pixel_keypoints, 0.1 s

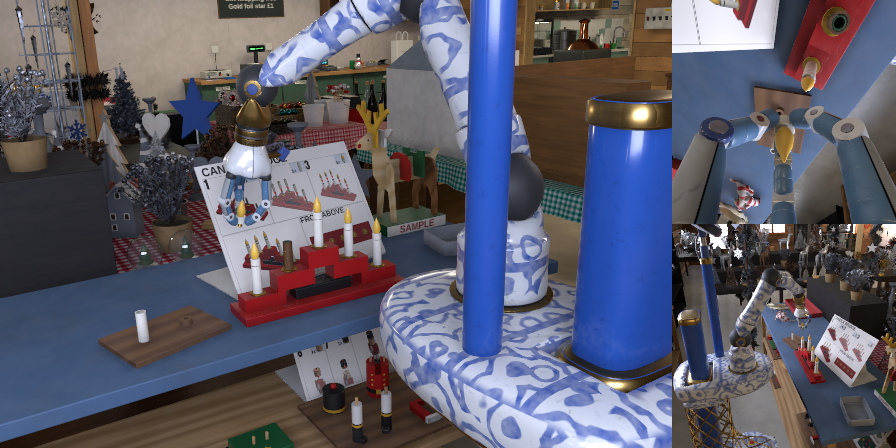R -180 -14 1235, -17 91 38, 33 42 -85, 14, tips 0 -14 146, 12 7 146, -15 7 147. Base. Camera 547, -3 -96 -29

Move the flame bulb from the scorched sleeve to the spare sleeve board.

R387422490378508485380515493t500510495i487493493m516492492 B500500500
